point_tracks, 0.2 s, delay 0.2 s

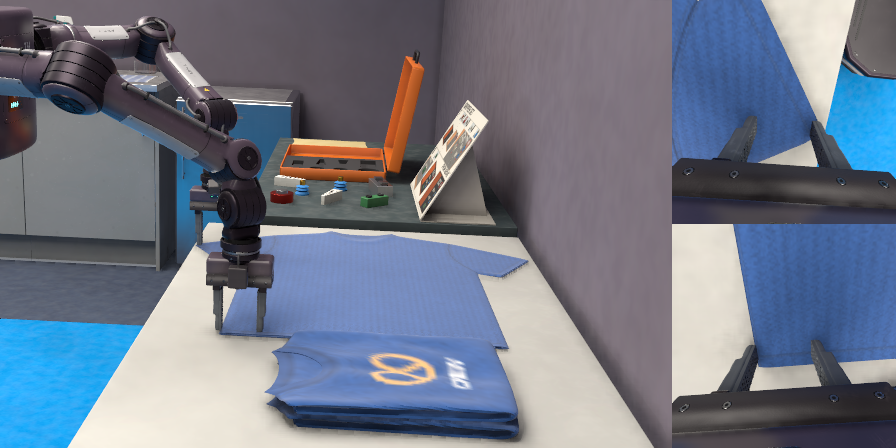R -167 171 1558, -5 97 26, 100 5 0, 60. L -274 36 2046, -4 97 26, -100 -4 1, 60. Base. Camera 1387, 4 -97 -26
0: (239.8, 255.7, 1.527)
1: (215.6, 320.9, 1.558)
2: (261.5, 323.1, 1.557)
10: (214.9, 187.6, 2.016)
11: (197.0, 238.2, 2.047)
12: (232.1, 239.8, 2.046)
base: (0.000, 0.000, 0.000)

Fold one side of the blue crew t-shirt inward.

0: (240.4, 256.9, 1.528)
1: (216.2, 322.0, 1.559)
2: (262.1, 324.2, 1.559)
10: (214.9, 188.5, 2.016)
11: (197.0, 239.1, 2.047)
12: (232.0, 240.7, 2.047)
